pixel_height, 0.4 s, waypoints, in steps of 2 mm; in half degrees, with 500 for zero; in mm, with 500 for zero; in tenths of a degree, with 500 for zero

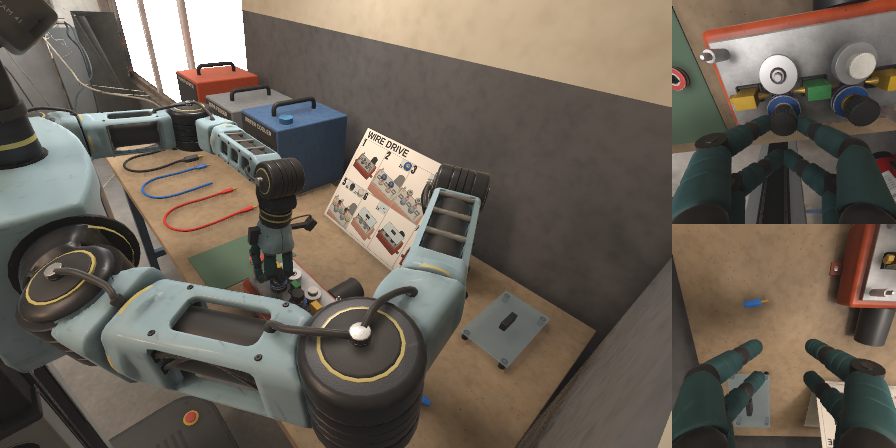R 181 454 414, -1 100 0, -67 -1 74, 40, tips 19 -28 131, 19 28 131, -19 28 131, -19 -28 131. L -109 513 520, -12 99 -7, 52 0 -85, 18, tips 19 17 130, 19 -18 131, -19 -5 127, -19 5 127. Base. Camera 1456, 3 58 81, 100 -6 0

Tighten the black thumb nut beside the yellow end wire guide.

R424299501500499499501t500500500i500500500m500500500r500500500 L267271472499547499486t500477489i500535480m500522486r500478486 B500500500
